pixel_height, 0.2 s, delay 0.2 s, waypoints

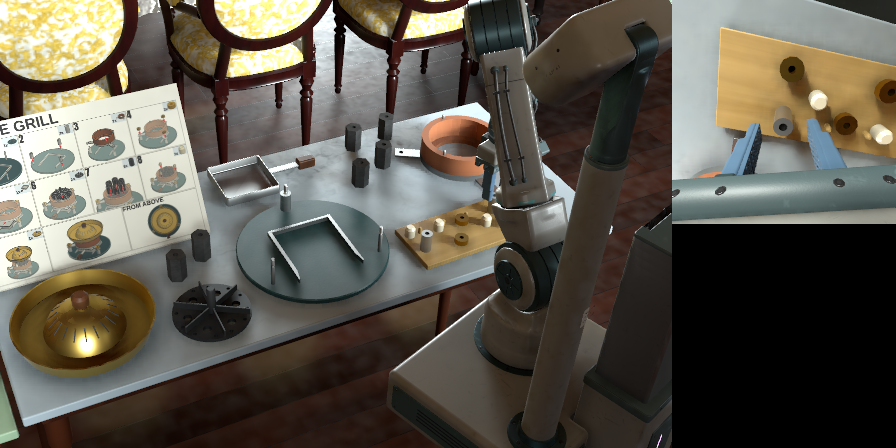R 360 1187 1577, 0 100 0, -71 0 -71, 46. Base. Camera 1259, 2 63 77, 100 -3 0

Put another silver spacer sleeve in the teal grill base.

R494196047500500500500 B500500500
